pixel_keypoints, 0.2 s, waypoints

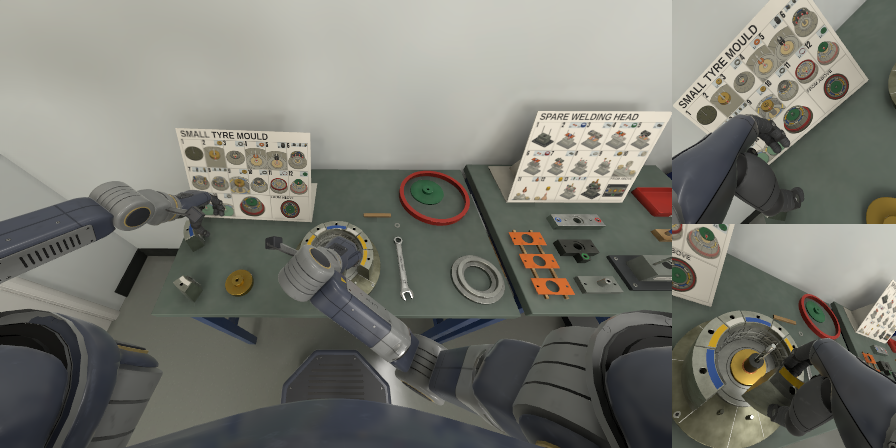R 0 106 603, 0 56 83, 51 -71 48, 34, tips 15 22 124, 23 71 125, 5 71 125, -11 43 56, -22 42 51. L -338 -5 645, 0 56 83, -17 81 -56, 54, tips 15 -12 124, 24 -81 125, 6 -82 125, -10 -40 66, -21 -39 60. Base. Head 0 56. Camera 704, 0 -56 -83

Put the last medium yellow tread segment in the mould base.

R486534501483577507492558495t504544480i498477493m500479491r500500500l501499501 L354452499370513499382480499t500500500r500500500l499500500 B500500500
